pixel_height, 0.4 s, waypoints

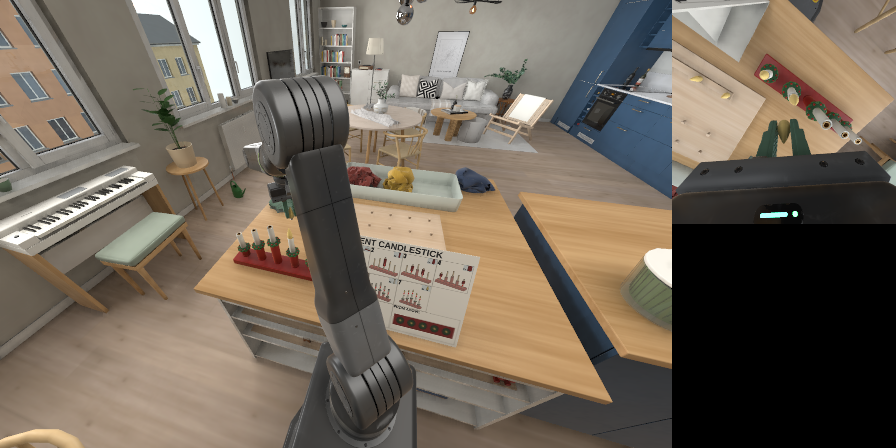R -157 476 621, 1 100 0, -90 1 -43, 17. Base. Head 15 40. Camera 755, 0 64 76, 100 0 0

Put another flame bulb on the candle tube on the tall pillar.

R272212284500472501492 B500500500 E499500
